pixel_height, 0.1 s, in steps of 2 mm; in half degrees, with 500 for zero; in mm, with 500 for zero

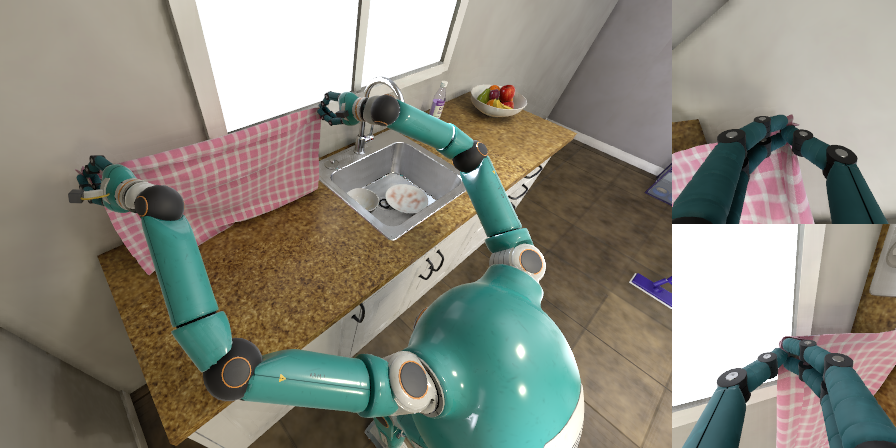R -15 452 876, -66 35 67, 28 94 -21, 0, tips 0 -5 146, 12 7 147, -12 6 148. L -482 422 488, -85 17 49, 11 -86 49, 0, tips 0 6 144, 12 -4 146, -12 -4 147. Camera 1722, 4 74 67, 100 -5 0

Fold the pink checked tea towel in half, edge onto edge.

R329120620490500491500t500511494i500492496m500491496 L101197633492501486501t500475484i500522487m500522487
